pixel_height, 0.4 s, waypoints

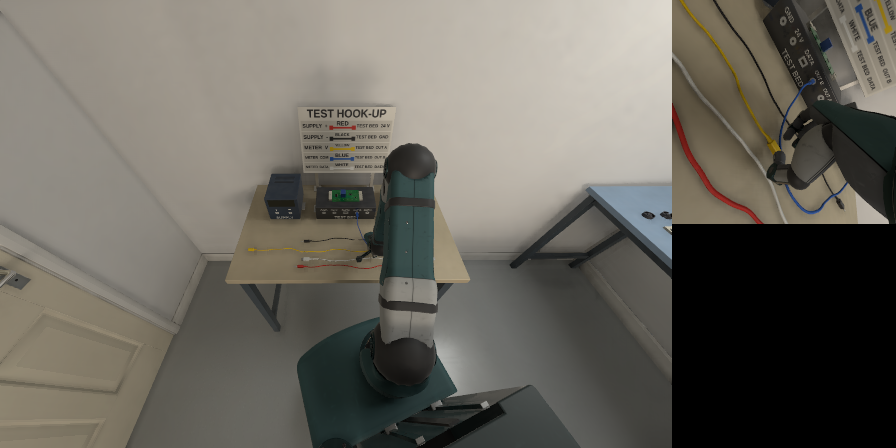R 160 825 552, 22 97 5, -20 0 98, 12, tips 18 28 106, 18 66 107, 7 44 74. Base. Head -20 50. Camera 840, 0 76 65, 100 0 0

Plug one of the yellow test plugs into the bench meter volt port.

R370251000500500500501t500500499i500500500m500500500
